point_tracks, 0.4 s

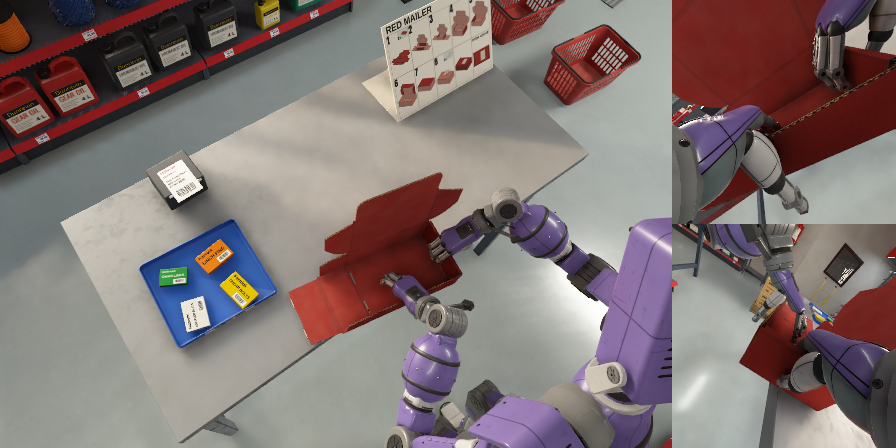R 299 88 1316, -18 48 86, -89 29 -35, 5, tips 15 49 123, 21 69 124, 4 69 124, -12 69 120. L 180 192 1280, -12 35 93, 53 81 -24, 96, tips 15 12 123, 21 -106 124, 4 -107 125, -13 -107 122. Base. Camera 1235, 6 -43 -90
0: (462.7, 235.4, 1.212)
1: (448.5, 254.0, 1.320)
2: (441.0, 256.9, 1.311)
3: (0.015, 0.049, 0.123)
4: (0.021, 0.069, 0.124)
5: (0.004, 0.069, 0.124)
6: (-0.012, 0.069, 0.120)
10: (415.3, 284.9, 1.169)
11: (415.4, 314.3, 1.266)
12: (390.8, 277.0, 1.294)
13: (0.015, 0.012, 0.123)
14: (0.021, -0.106, 0.124)
15: (0.004, -0.107, 0.125)
16: (-0.013, -0.107, 0.122)
base: (0.000, 0.000, 0.000)

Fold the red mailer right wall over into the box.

0: (462.0, 235.3, 1.212)
1: (446.9, 254.2, 1.319)
2: (441.0, 256.5, 1.312)
3: (0.016, 0.072, 0.111)
4: (0.020, 0.062, 0.123)
5: (0.004, 0.060, 0.121)
6: (-0.012, 0.066, 0.119)
10: (413.8, 285.5, 1.179)
11: (414.9, 315.1, 1.273)
12: (391.7, 280.9, 1.305)
13: (0.016, 0.013, 0.123)
15: (0.006, -0.092, 0.128)
16: (-0.012, -0.107, 0.122)
